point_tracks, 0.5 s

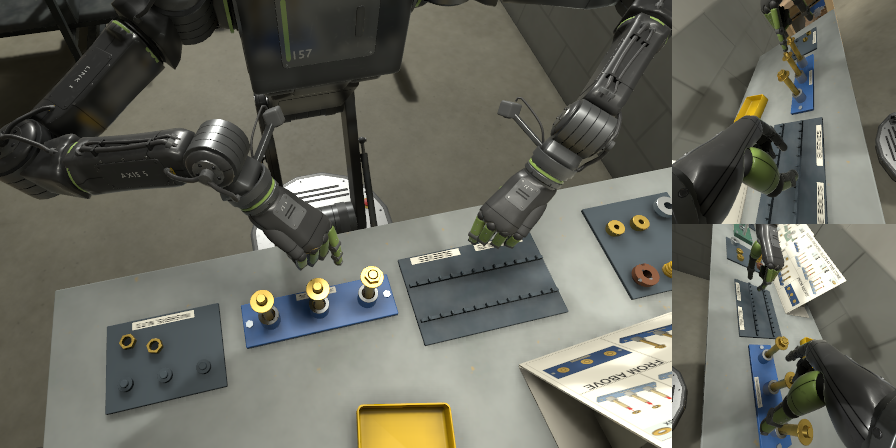R -45 35 682, -2 47 88, 90 38 -19, 66, tips 15 -9 124, 15 101 125, 6 44 74, -10 40 66, -22 40 59. L 257 12 749, -1 47 88, 73 -60 33, 19, tips 15 -23 124, 15 -71 125, 6 -43 74, -10 -40 65, -21 -39 60. Base. Camera 786, 1 -47 -88
0: (302.3, 207.0, 0.576)
1: (282.1, 234.5, 0.690)
2: (331.0, 256.1, 0.674)
3: (0.015, -0.009, 0.124)
4: (0.015, 0.101, 0.125)
5: (0.006, 0.044, 0.074)
6: (-0.010, 0.040, 0.066)
7: (-0.022, 0.040, 0.059)
10: (508.9, 193.0, 0.643)
11: (490.4, 223.2, 0.755)
12: (476.6, 236.7, 0.742)
13: (0.015, -0.023, 0.124)
14: (0.015, -0.071, 0.125)
15: (0.006, -0.043, 0.074)
16: (-0.010, -0.040, 0.065)
17: (-0.021, -0.039, 0.060)
base: (0.000, 0.000, 0.000)

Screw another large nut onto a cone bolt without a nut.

0: (211.2, 235.3, 0.552)
1: (213.9, 262.1, 0.664)
2: (246.5, 278.5, 0.652)
3: (0.015, 0.009, 0.125)
4: (0.015, 0.076, 0.125)
5: (0.006, 0.043, 0.073)
7: (-0.021, 0.040, 0.059)
10: (507.4, 192.6, 0.642)
11: (489.2, 222.8, 0.755)
12: (475.3, 236.4, 0.742)
15: (0.006, -0.044, 0.074)
